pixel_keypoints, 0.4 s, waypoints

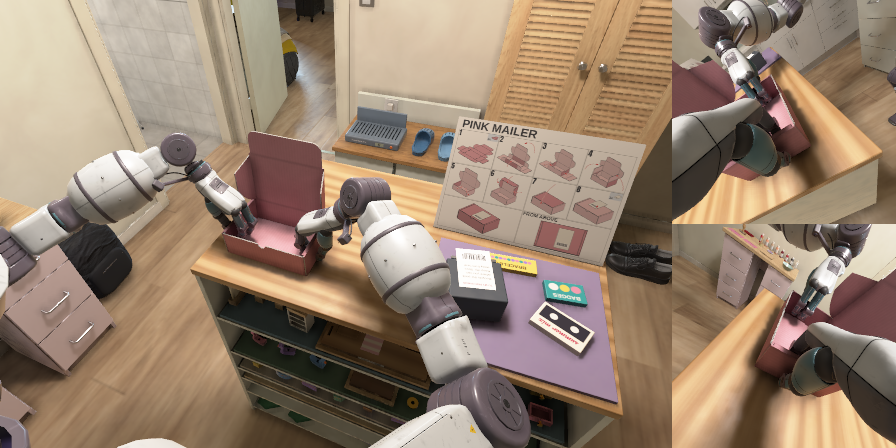R -46 81 997, 2 72 69, -89 -30 34, 4, tips 19 57 152, 29 79 152, 6 83 152. L -275 20 1056, 5 73 69, -92 -22 31, 3, tips 21 -55 151, 29 -78 153, 6 -78 154. Base. Camera 1649, -3 -73 -68

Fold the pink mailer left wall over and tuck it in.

R476496505485549503474544505t500499500i500501500m500501500 L389462505395511506405515503t500501500i500499500m500499500 B500500500
